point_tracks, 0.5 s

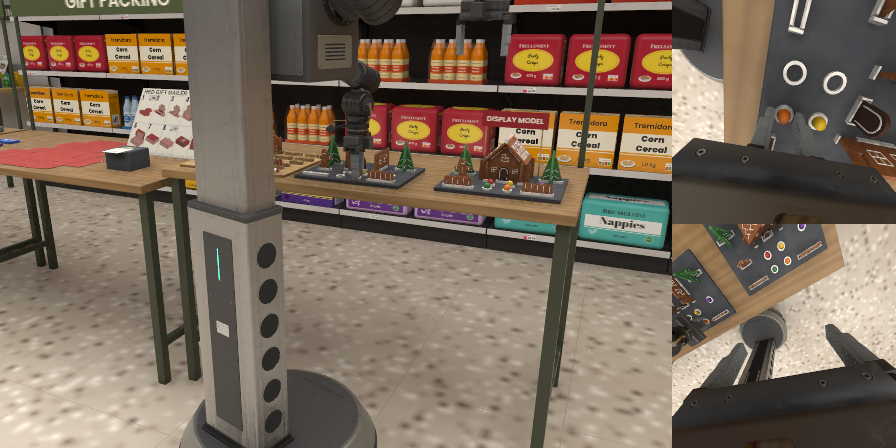R 366 -436 1477, 0 95 31, 76 20 -62, 110. L 66 -158 1810, 1 95 31, 42 -28 86, 26. Base. Camera 1285, 0 -95 -31
0: (484.3, -1.2, 1.441)
1: (457.6, 49.4, 1.517)
2: (505.0, 50.1, 1.437)
10: (356.6, 132.8, 1.773)
11: (359.3, 170.1, 1.830)
12: (353.3, 173.2, 1.790)
base: (0.000, 0.000, 0.000)

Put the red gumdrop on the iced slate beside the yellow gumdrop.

0: (484.2, -1.2, 1.441)
1: (457.6, 49.4, 1.517)
2: (505.0, 50.1, 1.437)
10: (356.1, 126.6, 1.768)
11: (359.4, 164.0, 1.829)
12: (352.4, 167.5, 1.782)
